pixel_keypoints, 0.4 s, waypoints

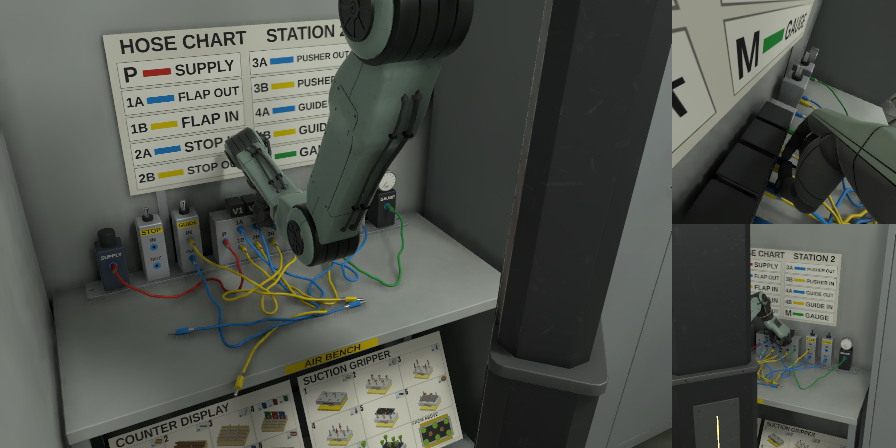R -153 8 1387, -31 76 58, 88 0 47, 0, tips 20 44 129, 24 69 132, 8 54 76, -14 52 68. Base. Camera 733, 0 -89 -46

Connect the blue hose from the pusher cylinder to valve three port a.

R448445499430504498440504500t499496500i500504500m500500500r500500500 B500500500
